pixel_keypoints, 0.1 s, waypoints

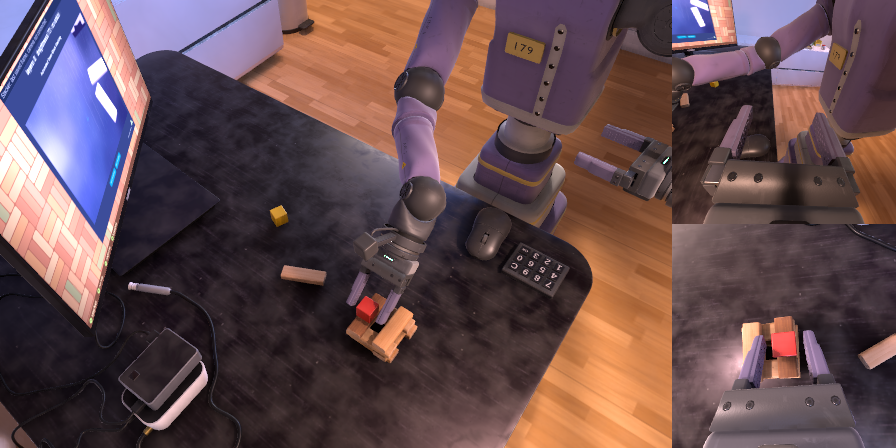R 48 122 730, -42 89 17, -80 -46 40, 42. L 370 -109 693, -70 -49 52, 71 -57 41, 68. Camera 1459, -5 -62 -78

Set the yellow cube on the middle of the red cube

R571505493554630492516594495 L849441500775361500744408500
